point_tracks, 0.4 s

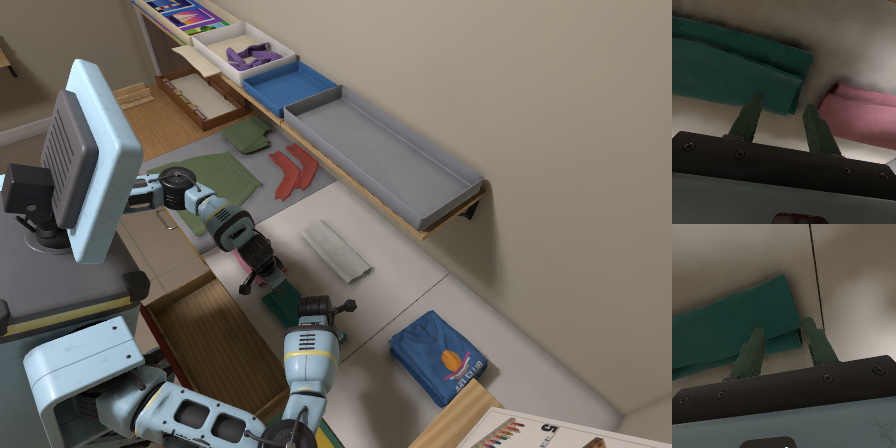R -21 312 1054, 12 54 83, 64 59 -49, 46. L -181 188 1166, 13 56 82, -69 -55 48, 48. Base. Camera 1831, 3 -66 -75
0: (320.5, 322.3, 0.954)
1: (319.9, 328.0, 1.069)
2: (335.0, 345.7, 1.038)
10: (264.3, 266.5, 1.068)
11: (268.5, 277.9, 1.182)
12: (282.4, 291.9, 1.150)
base: (0.000, 0.000, 0.000)

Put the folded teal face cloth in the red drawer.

0: (325.7, 328.3, 0.970)
1: (321.6, 331.8, 1.087)
2: (337.3, 349.1, 1.059)
10: (264.1, 267.7, 1.090)
11: (268.9, 280.7, 1.203)
12: (282.5, 294.0, 1.167)
